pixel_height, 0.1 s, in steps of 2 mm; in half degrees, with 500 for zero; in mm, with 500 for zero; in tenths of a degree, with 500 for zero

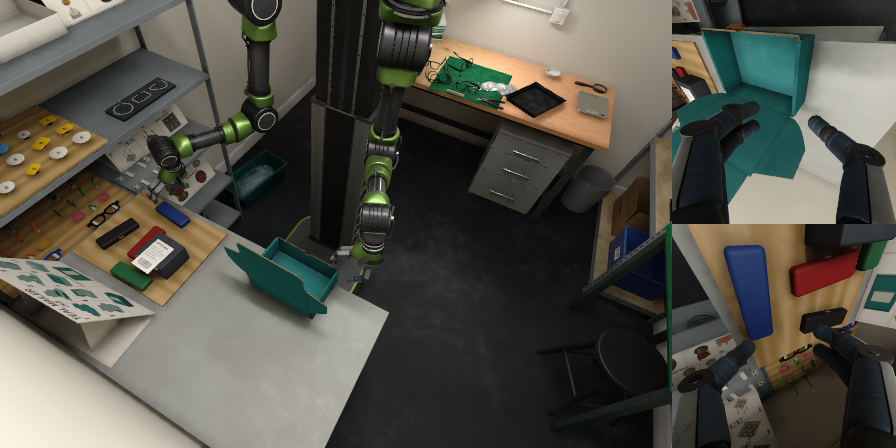R -563 1049 879, -47 86 -22, -44 -44 -78, 64, tips 0 -41 146, 12 40 147, -12 40 146. L 82 975 549, -53 85 1, 72 45 -53, 53, tips 0 36 146, 12 -35 147, -12 -35 147. Base. Camera 1979, 5 80 60, 100 -6 0

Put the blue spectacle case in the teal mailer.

R162194466500500500501i500500500m500501500 L339272493499500494499t500499500i500501500m500501500 B500500500
